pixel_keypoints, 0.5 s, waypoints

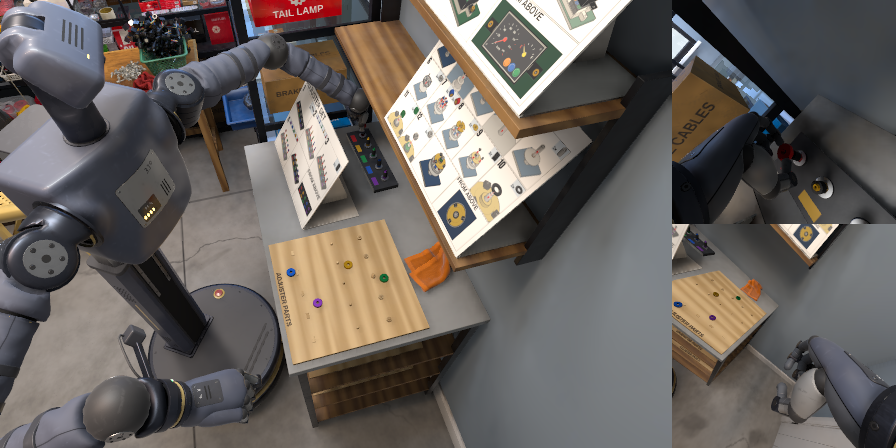R -173 294 689, 1 58 81, 93 -31 21, 11, tips 17 28 107, 17 66 108, 6 43 74, -10 40 66, -21 39 60. L 94 -356 1515, 3 60 80, 0 80 -60, 11, tips 18 -28 106, 18 -65 108, 6 -45 62, -10 -43 56, -22 -42 51. Base. Camera 1082, -1 -58 -81

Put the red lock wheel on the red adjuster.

R379731500386766499407753501t500500500i500500500m500500499r500500500l500500499 L527318501525360504525355499t499497498i501506497m500500500r500501500l500500500 B500500500
